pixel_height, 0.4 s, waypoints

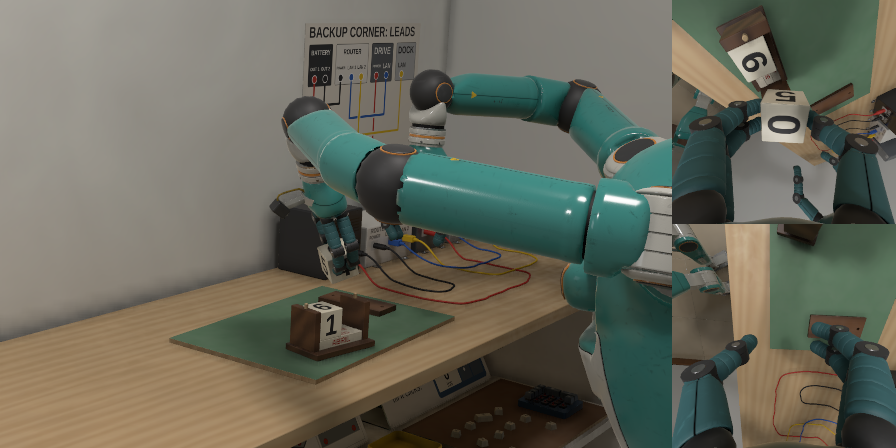R 154 401 1803, -4 100 -8, -88 0 48, 59, tips 0 -39 145, 12 38 147, -12 38 147. L 22 410 1667, 22 91 35, -38 -25 89, 40, tips 0 29 145, 12 -28 146, -12 -28 146. Camera 564, 1 21 98, 100 -5 0

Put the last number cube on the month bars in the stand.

R422234160509500495501t500501500i500500500m500500500 L343268134464461503486t500485496i500512497m500513497
